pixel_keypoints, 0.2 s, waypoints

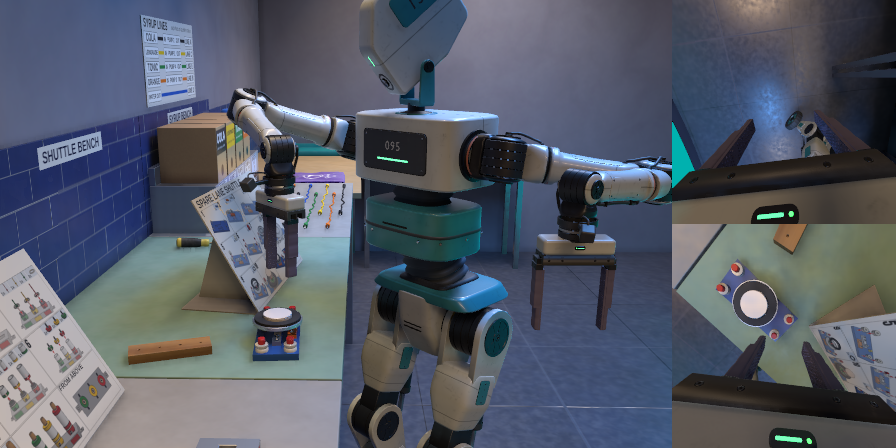R -121 94 1419, 0 97 23, -61 -19 77, 68. L 438 184 1215, 0 97 24, -100 0 1, 111. Base. Camera 565, -1 -97 -24

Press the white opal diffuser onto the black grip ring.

R445476532458561533437547532 L735554500695644500764644500 B500500500
